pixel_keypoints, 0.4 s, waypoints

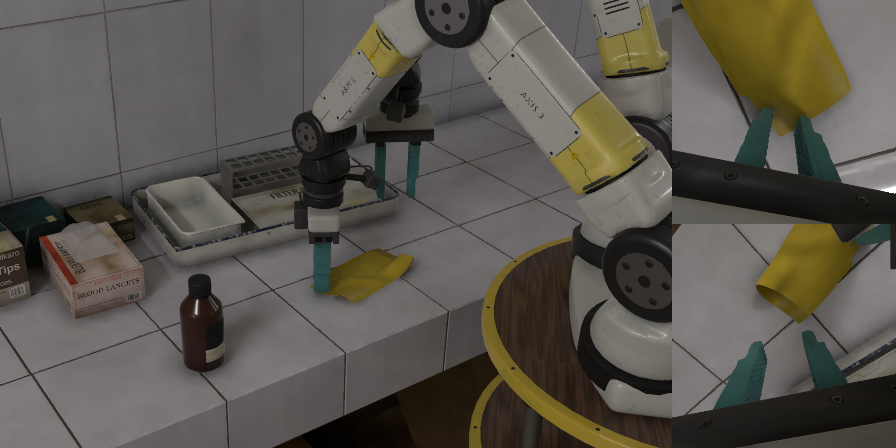R 100 -59 1611, -1 88 48, -100 4 -9, 40. L -24 89 1558, -2 88 48, 5 48 -87, 26. Camera 841, 2 -88 -48

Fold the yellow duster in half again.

R561348500 L485484501485592501484570501
